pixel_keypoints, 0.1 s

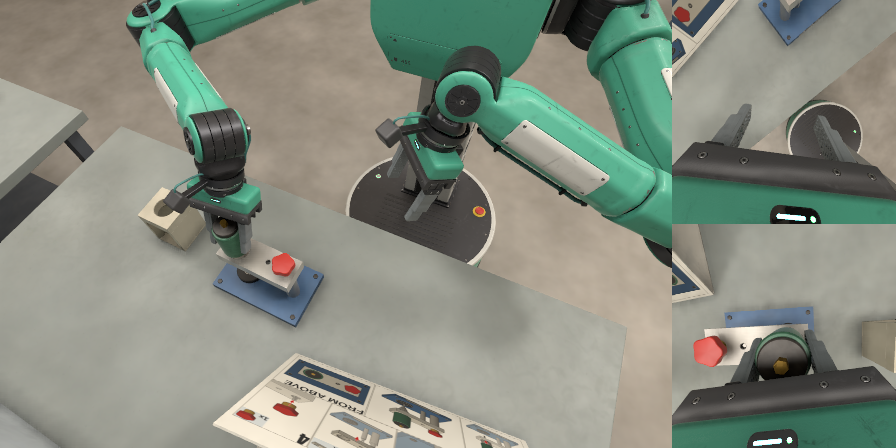R -189 30 714, -7 76 64, -93 -28 23, 51. L 111 -52 650, -24 57 79, -24 -82 52, 80. Base. Camera 776, -5 -52 -85

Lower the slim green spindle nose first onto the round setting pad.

R388443507410533508380518505 L598370500 B500500500
